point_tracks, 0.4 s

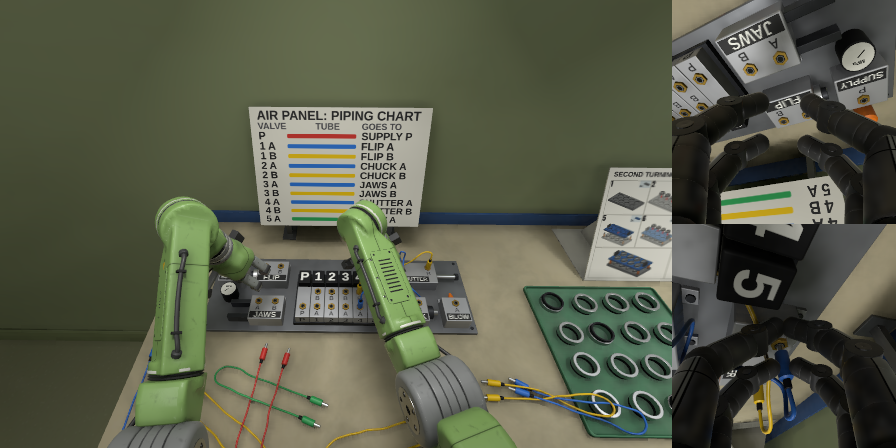R 137 103 834, 35 40 85, -38 -77 52, 0, tips 19 -6 146, 18 6 146, -18 11 147, -18 -11 147. L -189 111 719, 15 43 89, -91 -30 30, 22, tips 18 19 147, 18 -19 146, -18 -19 146, -18 19 146. Base. Head 0 46. Camera 742, 0 -70 -72
0: (377.6, 247.5, 0.733)
1: (390.8, 266.6, 0.829)
2: (387.2, 260.1, 0.839)
3: (0.019, -0.006, 0.146)
4: (0.018, 0.006, 0.146)
5: (-0.018, 0.011, 0.147)
6: (-0.018, -0.011, 0.147)
10: (224.5, 254.7, 0.613)
11: (241.0, 270.4, 0.726)
12: (256.9, 277.1, 0.713)
13: (0.018, 0.019, 0.147)
14: (0.018, -0.019, 0.146)
15: (-0.018, -0.019, 0.146)
16: (-0.018, 0.019, 0.146)
base: (0.000, 0.000, 0.000)
head: (0.000, 0.798)

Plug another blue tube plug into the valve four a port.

0: (377.8, 248.3, 0.735)
1: (390.9, 267.5, 0.831)
2: (387.3, 260.9, 0.842)
3: (0.019, -0.003, 0.145)
4: (0.018, 0.002, 0.144)
5: (-0.018, 0.004, 0.145)
6: (-0.018, -0.005, 0.144)
10: (224.8, 254.5, 0.613)
11: (241.2, 270.3, 0.726)
12: (257.1, 277.0, 0.714)
14: (0.018, -0.020, 0.147)
15: (-0.018, -0.020, 0.147)
